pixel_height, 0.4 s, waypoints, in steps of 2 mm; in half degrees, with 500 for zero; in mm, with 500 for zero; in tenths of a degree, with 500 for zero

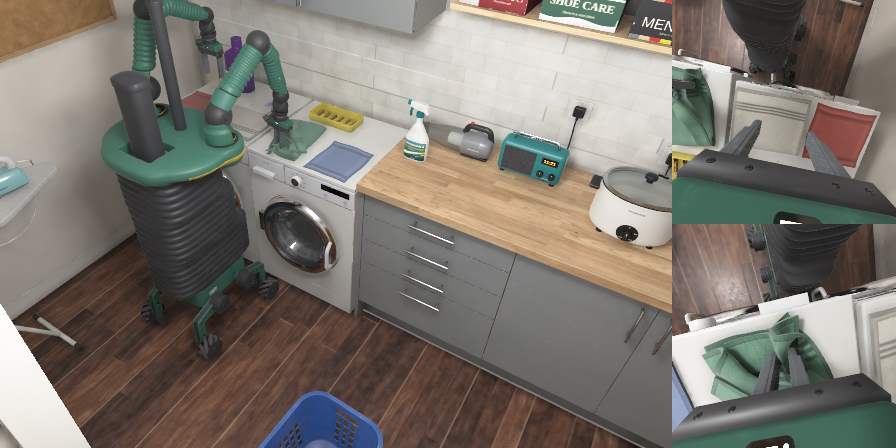R -251 1326 2089, -9 99 5, -83 -10 54, 17. L -554 1066 2289, 0 100 0, -83 0 55, 76. Base. Camera 2205, 1 66 75, 100 -1 0

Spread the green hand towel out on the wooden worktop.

R279143439500500500515 L213072569 B500500500
